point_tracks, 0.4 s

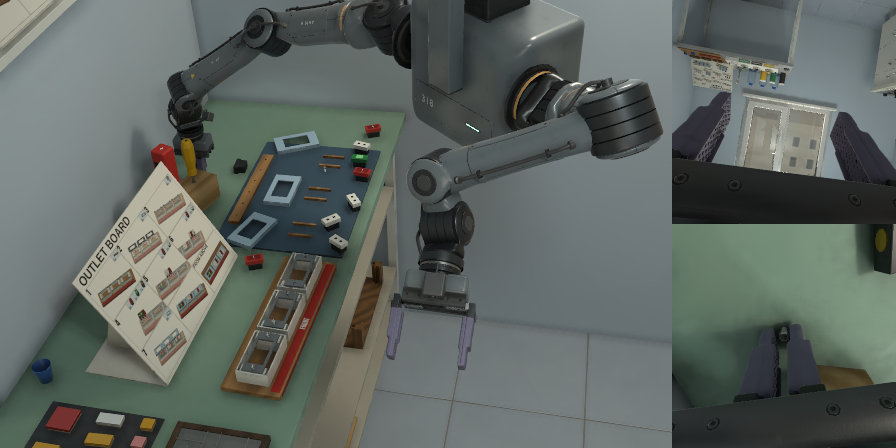R -369 -135 2438, 7 78 62, 97 10 -22, 13. L 133 193 1329, -19 92 -34, 96 11 -24, 94. Base. Camera 1403, -7 -78 -62
0: (190.8, 135.8, 2.363)
1: (192.5, 172.5, 2.442)
2: (203.9, 173.6, 2.434)
10: (437.7, 277.2, 1.369)
11: (464.3, 359.7, 1.315)
12: (387.7, 348.6, 1.342)
base: (0.000, 0.000, 0.000)

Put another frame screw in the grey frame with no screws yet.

0: (190.8, 135.2, 2.362)
1: (194.8, 172.1, 2.439)
2: (201.7, 172.8, 2.435)
10: (437.8, 277.2, 1.369)
11: (464.3, 359.7, 1.315)
12: (387.7, 348.6, 1.342)
